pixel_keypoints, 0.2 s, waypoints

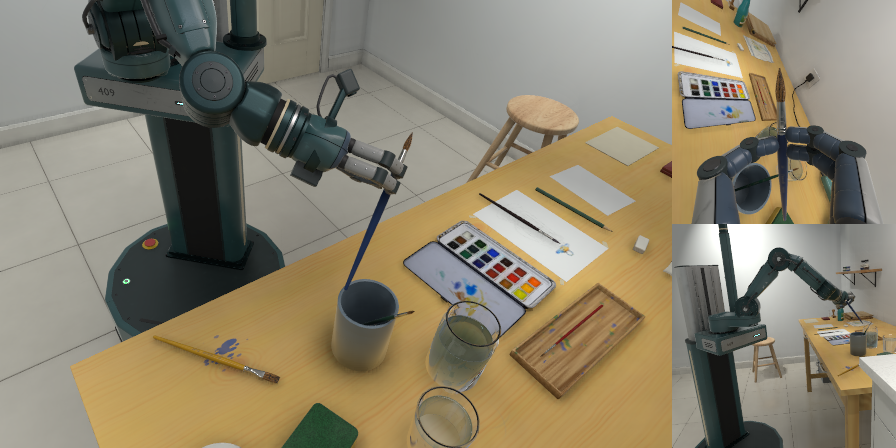R 71 -46 540, 88 41 23, 24 3 -97, 5, tips 0 -12 108, 10 8 109, -10 8 109. Camera 582, 9 -73 -67

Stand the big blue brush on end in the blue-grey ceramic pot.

R465385491562438469566443478t500503498i500498499m500498499
